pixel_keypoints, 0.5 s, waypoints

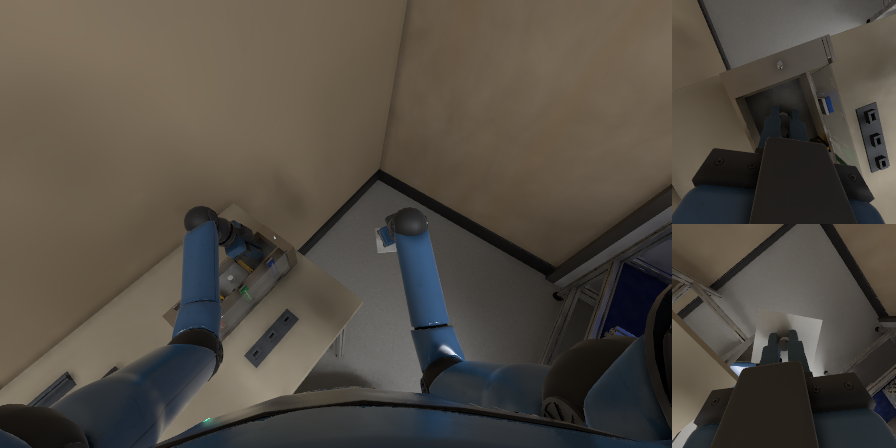R 163 34 896, 1 15 99, 92 -40 5, 15. L -238 83 923, 38 40 83, 37 76 -53, 15. Base. Camera 908, 0 -55 -83

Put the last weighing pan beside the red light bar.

R562508500551518500558513499 L394524508422546513420538504 B500500500
